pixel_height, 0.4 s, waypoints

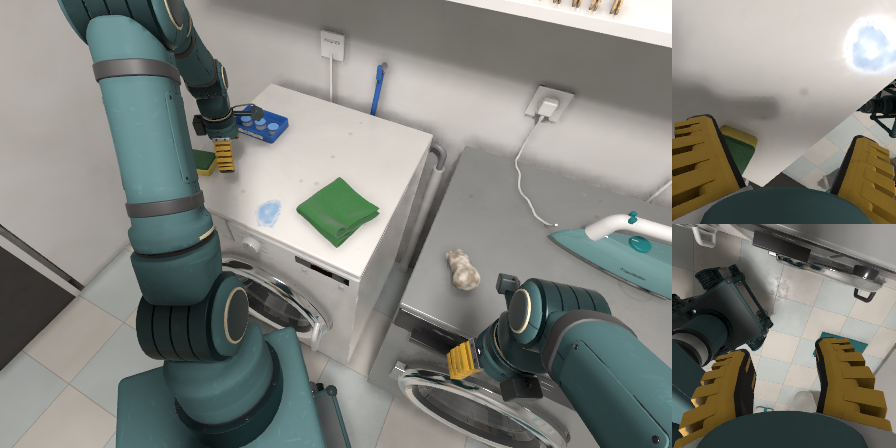R 221 517 118, 0 100 0, 100 0 -3, 51. L -253 579 628, 0 100 0, 9 -1 -100, 84. Camera 687, 1 81 58, 100 -1 0

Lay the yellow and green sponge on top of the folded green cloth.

R483366170500500500499 L180135106501536500499
